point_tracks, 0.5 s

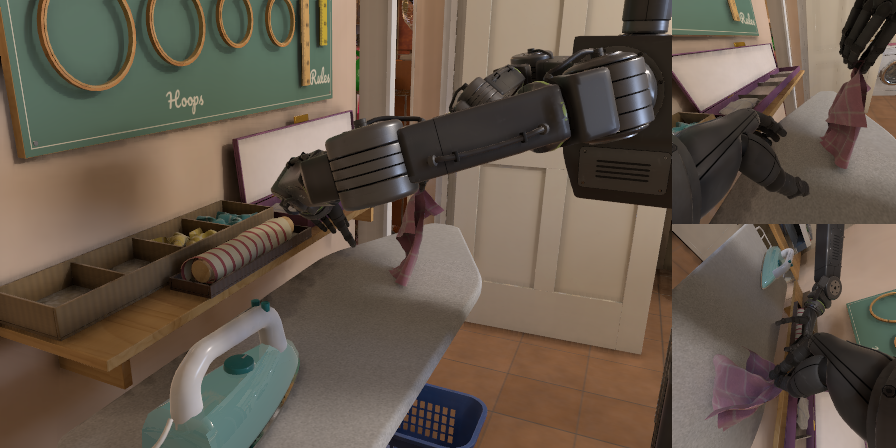R 169 -80 1175, -27 78 57, -77 19 -61, 0, tips 11 37 103, 22 40 105, 2 40 106, -10 38 102, -23 40 92. L 21 16 1115, 52 73 45, 18 42 -89, 65, tips 13 -1 105, 18 -78 105, 3 -79 105, -11 -79 102, -23 -80 90. Base. Camera 1366, 0 -95 -30
0: (440.8, 131.7, 1.106)
1: (422.1, 182.5, 1.181)
2: (415.4, 183.9, 1.168)
3: (0.011, 0.037, 0.103)
4: (0.022, 0.040, 0.105)
5: (0.002, 0.040, 0.106)
6: (-0.010, 0.038, 0.102)
7: (-0.023, 0.040, 0.092)
10: (312.5, 183.8, 1.061)
11: (350.6, 241.3, 1.077)
12: (341.6, 222.1, 1.153)
13: (0.013, -0.001, 0.105)
14: (0.018, -0.078, 0.105)
15: (0.003, -0.079, 0.105)
16: (-0.011, -0.079, 0.102)
17: (-0.023, -0.080, 0.090)
base: (0.000, 0.000, 0.000)

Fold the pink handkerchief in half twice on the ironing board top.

0: (431.2, 118.2, 1.096)
1: (421.1, 170.8, 1.173)
2: (412.3, 171.5, 1.166)
3: (0.015, 0.055, 0.095)
4: (0.017, 0.031, 0.101)
5: (0.004, 0.032, 0.102)
6: (-0.010, 0.039, 0.102)
7: (-0.023, 0.041, 0.092)
10: (329.3, 190.5, 1.004)
11: (371.9, 236.2, 1.062)
12: (352.5, 216.2, 1.113)
13: (0.013, -0.008, 0.105)
14: (0.018, -0.071, 0.106)
15: (0.003, -0.072, 0.105)
16: (-0.011, -0.072, 0.102)
17: (-0.023, -0.072, 0.092)
